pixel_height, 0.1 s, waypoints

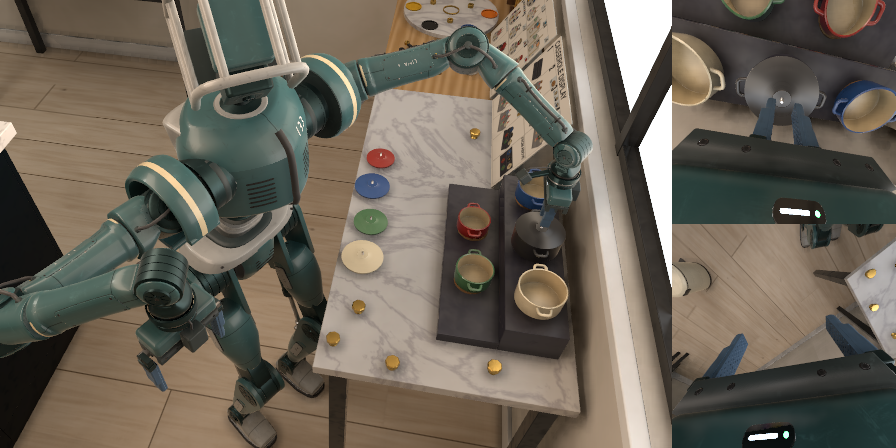R -223 836 459, 0 100 0, 63 0 78, 110. L 496 1017 920, 1 100 0, 20 0 98, 24. Base. Camera 1216, 1 75 66, 100 -1 0

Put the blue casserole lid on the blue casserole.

R189354380 L544209205500517501540 B500500500
